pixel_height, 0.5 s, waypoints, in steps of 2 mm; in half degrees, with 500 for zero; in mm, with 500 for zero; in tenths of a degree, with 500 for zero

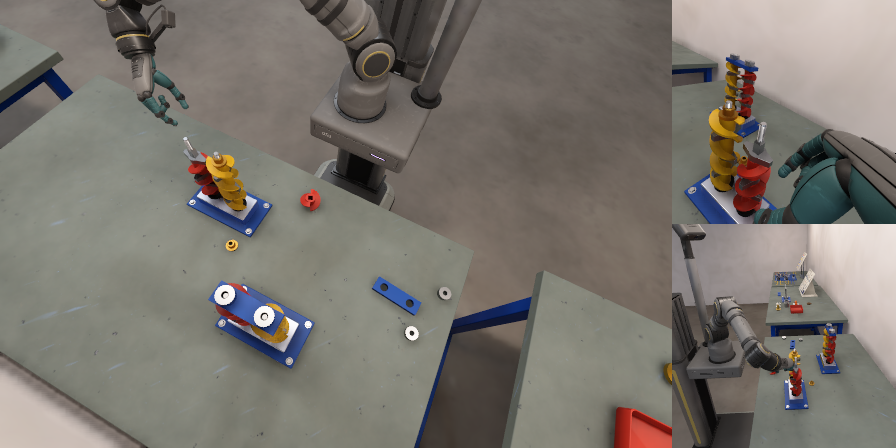R -298 506 484, 48 87 -12, -24 0 -97, 24, tips 13 14 104, 13 64 105, 6 37 62. Base. Camera 1502, 7 90 42, 100 -8 0

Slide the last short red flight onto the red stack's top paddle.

R176113497500500500499t500500500i500500500m500500500 B476524500
